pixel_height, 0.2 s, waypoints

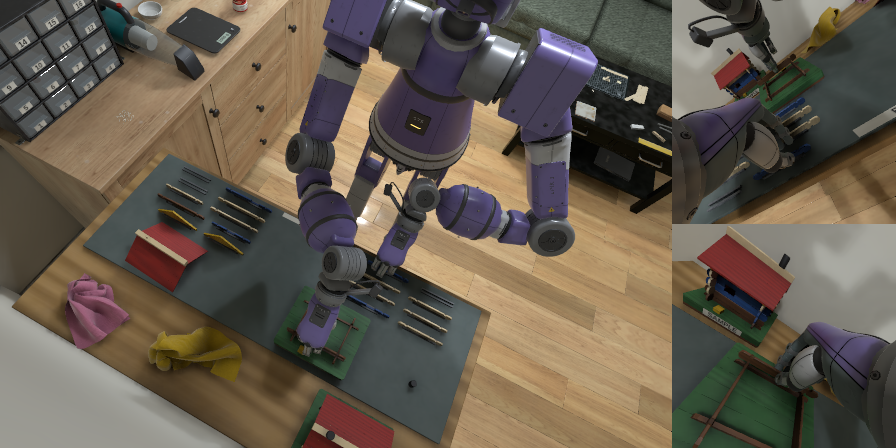R 53 900 170, -3 99 -11, -45 -11 -88, 0, tips 14 39 124, 23 53 126, 7 54 125, -10 43 56. L 217 926 378, -3 100 -6, 45 7 89, 13, tips 15 -33 124, 24 -61 126, 6 -61 125, -10 -41 66. Base. Camera 970, 9 88 46, 99 -11 0

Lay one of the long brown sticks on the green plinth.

R316343060t501513496i499493497m499493496r500500500 L380263043500500500499t499500500i500500500m500500500r500500498 B499500500
